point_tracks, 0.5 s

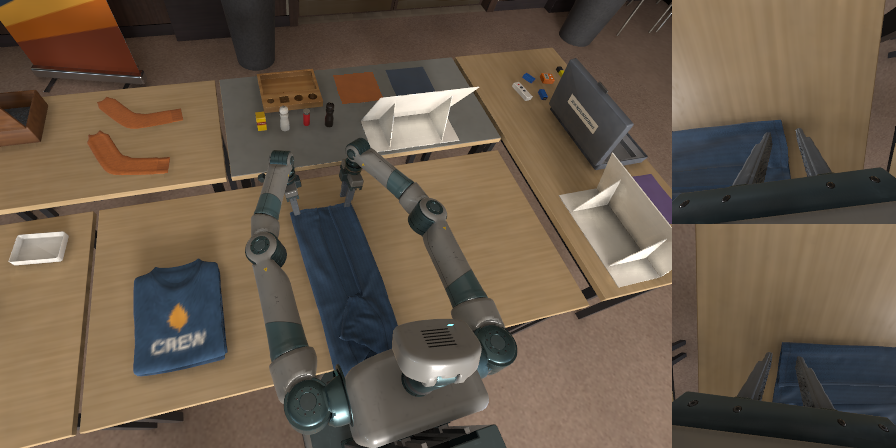R 37 -102 1462, -16 61 77, 29 78 -56, 43. L -162 -68 1427, 9 56 82, -29 -78 56, 44. Base. Camera 1253, 7 -50 -86
0: (349.6, 177.2, 1.369)
1: (341.8, 192.4, 1.480)
2: (346.5, 203.9, 1.445)
10: (288.5, 186.5, 1.328)
11: (292.6, 200.0, 1.445)
12: (296.2, 212.1, 1.409)
base: (0.000, 0.000, 0.000)

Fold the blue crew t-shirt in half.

0: (348.3, 179.0, 1.389)
1: (340.8, 193.9, 1.499)
2: (345.4, 205.2, 1.464)
10: (289.2, 188.0, 1.348)
11: (292.8, 201.2, 1.465)
12: (296.4, 213.2, 1.429)
